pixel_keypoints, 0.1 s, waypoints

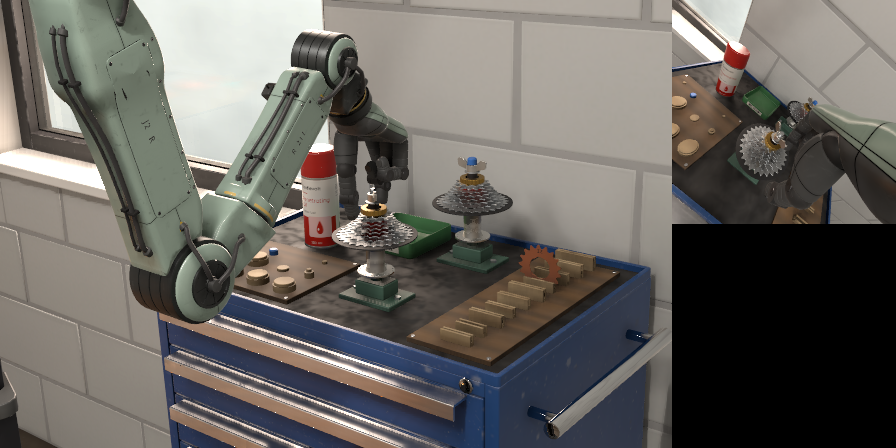R 46 -36 1576, 4 94 33, 55 -29 78, 39, tips 19 16 148, 19 95 150, 8 53 90, -13 48 79. Base. Camera 656, -5 -94 -33

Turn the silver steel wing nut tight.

R524344499518471500537455498t501500500i501496500m500500500r500500500 B500500500
